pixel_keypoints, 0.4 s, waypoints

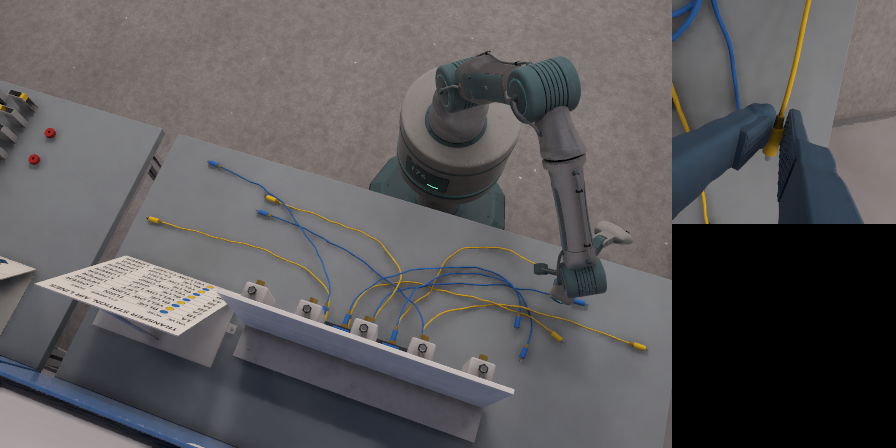R 549 128 1402, 24 9 97, 52 -85 -6, 10. Base. Camera 1437, -5 -37 -93

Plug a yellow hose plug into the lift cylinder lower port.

R705588446701602448708593447 B500500500
